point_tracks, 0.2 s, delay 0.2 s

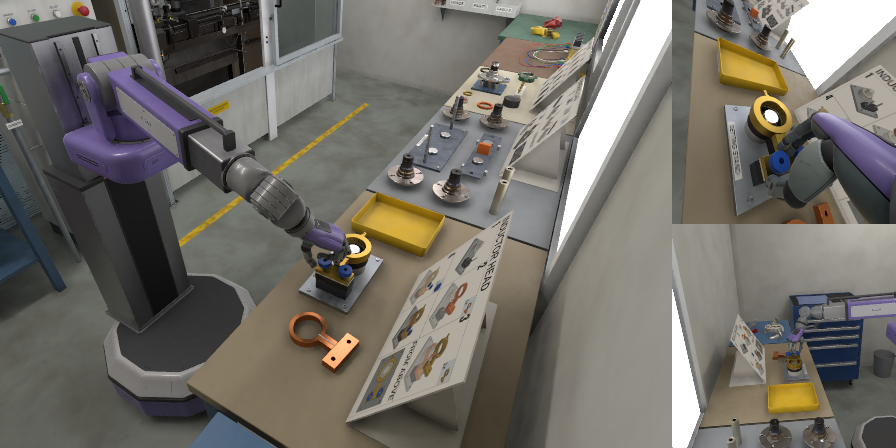R -25 83 923, -6 77 63, 96 -12 24, 37, tips 15 22 122, 23 73 123, 6 73 122, -8 30 75, -17 31 66. Camera 1594, 4 -78 -62
0: (326.3, 218.2, 0.847)
1: (311.7, 261.5, 0.916)
2: (336.0, 257.9, 0.930)
3: (0.015, 0.022, 0.122)
4: (0.023, 0.073, 0.123)
5: (0.006, 0.073, 0.122)
6: (-0.008, 0.030, 0.075)
7: (-0.017, 0.031, 0.066)

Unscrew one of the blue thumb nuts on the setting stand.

0: (325.4, 217.7, 0.848)
1: (314.4, 253.6, 0.937)
2: (333.6, 265.4, 0.910)
3: (0.015, 0.021, 0.122)
5: (0.006, 0.074, 0.122)
6: (-0.008, 0.031, 0.077)
7: (-0.018, 0.033, 0.070)
